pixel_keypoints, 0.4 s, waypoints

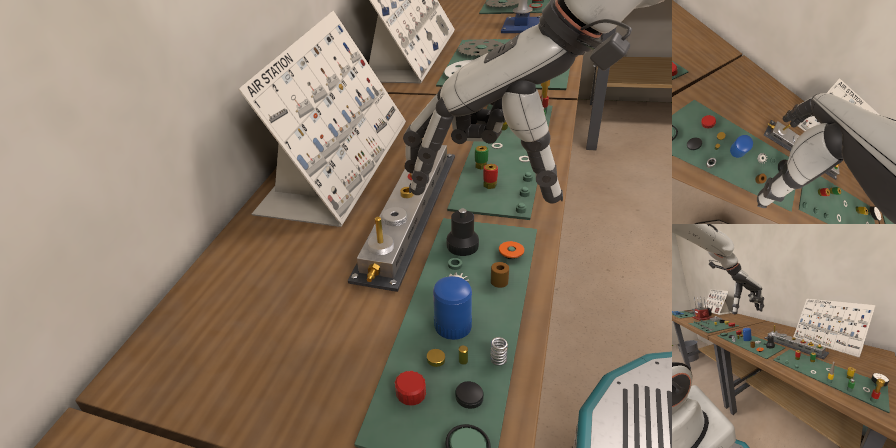R 184 -51 701, 13 80 58, -92 -12 38, 136, tips 21 -16 175, 34 148 177, 9 149 178, -14 57 94, -30 55 85. Base. Camera 598, -13 -80 -58

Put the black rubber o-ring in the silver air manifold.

R646355539707490537585469534t500500500i499500500m500500500r500500500l500500500 B500500500
